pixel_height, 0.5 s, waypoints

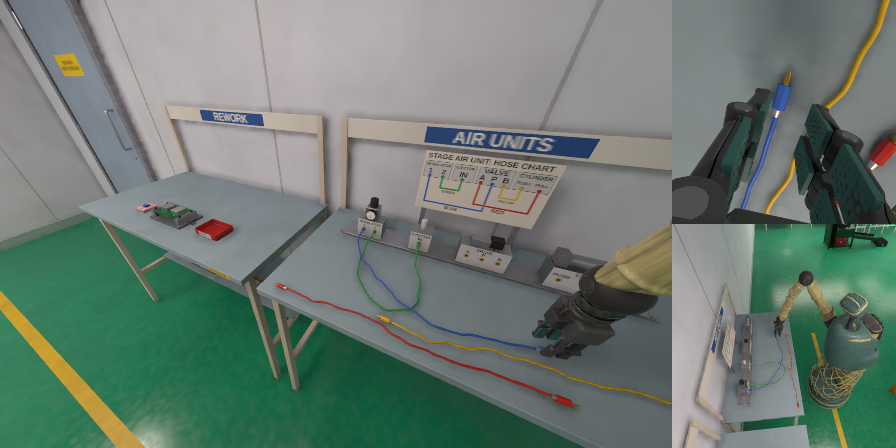R 524 538 303, 13 98 13, -20 16 -97, 32. Base. Camera 599, 0 54 84, 100 0 0

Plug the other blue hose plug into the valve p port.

R538345020484500507492
